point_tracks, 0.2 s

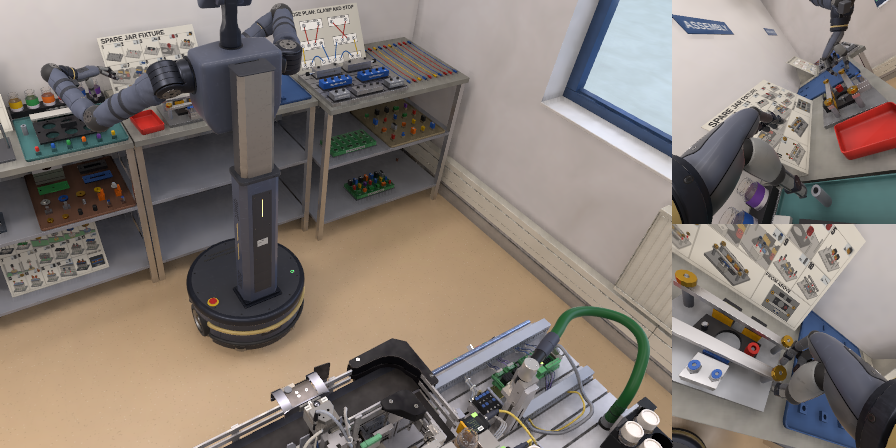R -531 -561 2359, -8 75 65, -45 -62 65, 17, tips 14 25 125, 17 69 126, 6 45 69, -10 42 62, -22 41 56. L -939 -555 2217, 26 42 87, -60 78 -20, 96, tips 15 12 123, 21 -106 124, 4 -106 125, -13 -107 122, -28 -104 102. Base. Camera 1247, 8 -75 -65
0: (210.6, 67.5, 2.280)
1: (213.7, 95.4, 2.347)
2: (211.1, 91.5, 2.370)
3: (0.014, 0.025, 0.125)
4: (0.017, 0.069, 0.126)
5: (0.006, 0.045, 0.069)
6: (-0.010, 0.042, 0.062)
7: (-0.022, 0.041, 0.056)
10: (85.2, 67.1, 2.112)
11: (94.8, 97.2, 2.205)
12: (114.2, 76.5, 2.228)
13: (0.015, 0.012, 0.123)
14: (0.021, -0.106, 0.124)
15: (0.004, -0.106, 0.125)
16: (-0.013, -0.107, 0.122)
17: (-0.028, -0.104, 0.102)
base: (0.000, 0.000, 0.000)

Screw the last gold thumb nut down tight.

0: (210.6, 67.5, 2.280)
1: (213.4, 95.0, 2.349)
2: (211.4, 92.0, 2.368)
3: (-0.002, 0.032, 0.125)
4: (0.032, 0.062, 0.126)
5: (0.006, 0.045, 0.068)
